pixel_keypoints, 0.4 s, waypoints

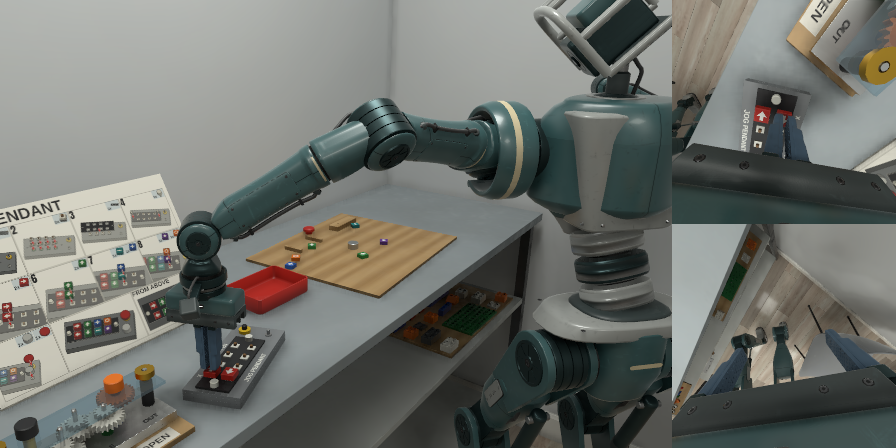R 661 -136 1455, 0 95 33, 98 -6 17, 110. L -197 214 893, 0 95 32, -97 -8 23, 5. Base. Camera 549, 0 -95 -33

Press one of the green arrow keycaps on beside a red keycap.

R762350500 L406534644397620648421632628 B500500500
